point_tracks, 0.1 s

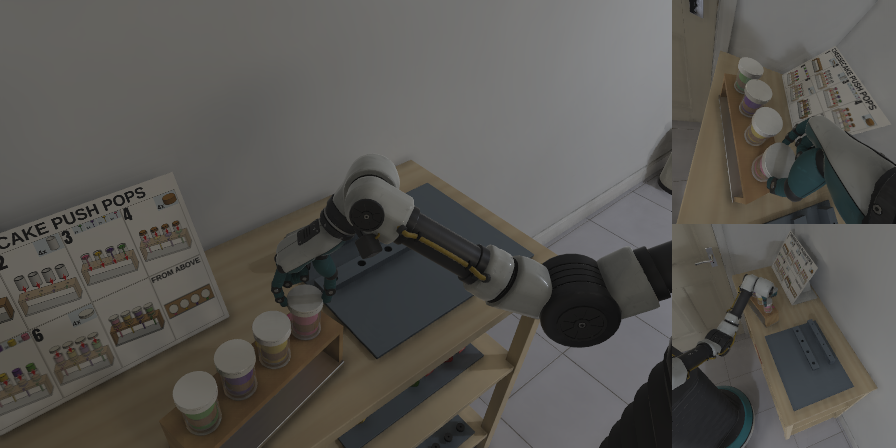R -50 116 816, 1 79 61, -99 7 -7, 34, tips 16 13 124, 16 79 125, 6 45 63, -10 43 56, -22 42 51. Base. Camera 803, 1 -76 -65
0: (299.2, 237.6, 0.743)
1: (320.4, 294.9, 0.818)
2: (286.5, 297.8, 0.814)
3: (0.016, 0.013, 0.124)
4: (0.016, 0.079, 0.125)
5: (0.006, 0.045, 0.063)
6: (-0.010, 0.043, 0.056)
7: (-0.022, 0.042, 0.051)
base: (0.000, 0.000, 0.000)

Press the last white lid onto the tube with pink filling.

0: (299.1, 238.1, 0.743)
1: (315.6, 295.8, 0.818)
2: (291.2, 297.9, 0.815)
3: (0.017, 0.037, 0.120)
4: (0.017, 0.056, 0.121)
6: (-0.011, 0.043, 0.056)
